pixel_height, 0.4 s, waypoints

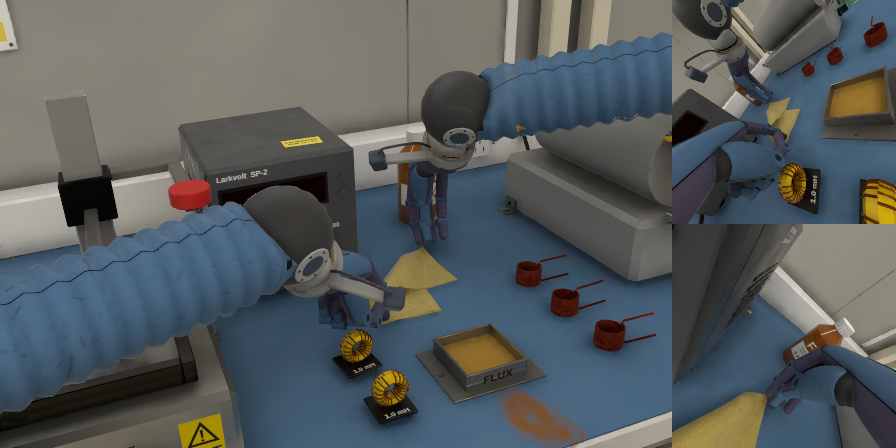R 107 433 860, 1 100 0, -9 0 100, 0, tips 15 40 143, 24 47 143, 6 48 143, -10 46 138. L -4 457 629, 4 100 9, -33 10 -94, 0, tips 35 -90 107, 30 -118 142, 6 -31 68, -9 -29 62. Camera 463, -2 43 90, 100 5 0

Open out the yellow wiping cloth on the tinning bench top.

R426235030500500500503t500486500i500508500m499507500r500510500 L348335031497499501500t500500500i499505502m500501500r500500500
